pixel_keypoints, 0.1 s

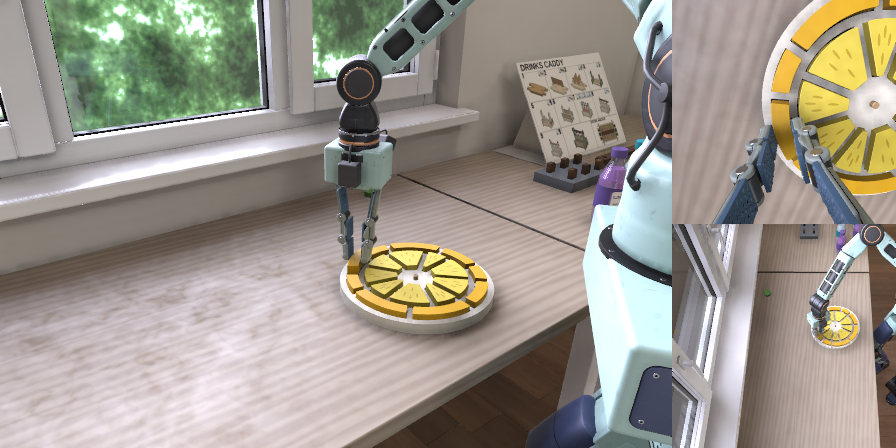R 36 41 885, 0 91 42, 93 16 -34, 20. Base. Camera 466, 0 -91 -42

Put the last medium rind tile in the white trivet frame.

R521438501510533500529538503 B500500500
